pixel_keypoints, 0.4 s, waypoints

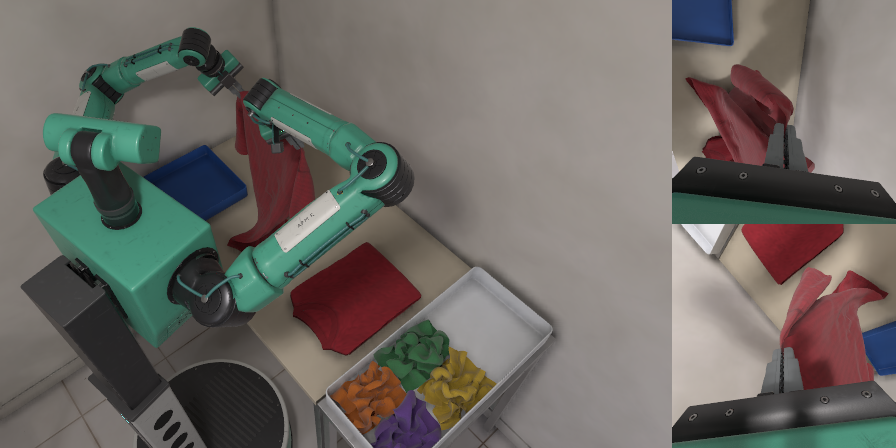R -97 -207 1420, 31 34 89, -92 35 18, 2. L -268 -368 1546, 39 33 86, 73 -68 -6, 3. Base. Camera 1543, 0 -61 -79

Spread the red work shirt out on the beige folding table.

R442335489464370491459373490 L378258491405292492401298491 B500500500
